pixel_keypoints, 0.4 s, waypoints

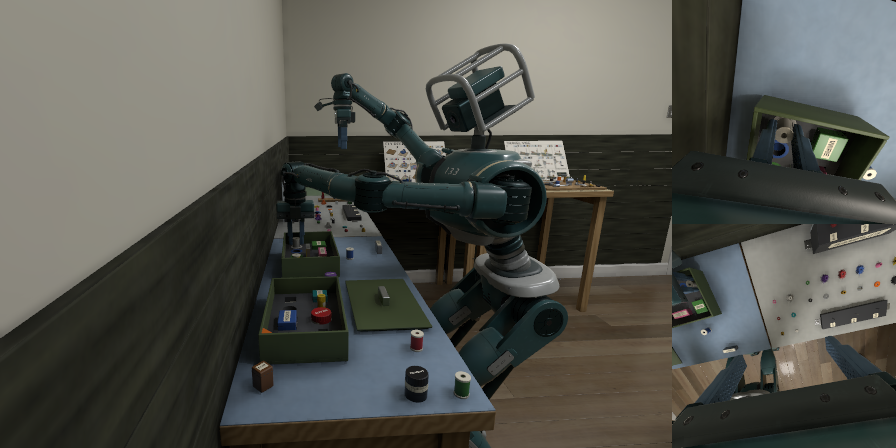R 23 -284 1385, 0 97 26, -7 -26 96, 110. L -122 50 1186, 0 97 25, 99 -3 10, 21. Base. Camera 400, 0 -97 -26

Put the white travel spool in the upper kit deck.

L459469501468525502451526501
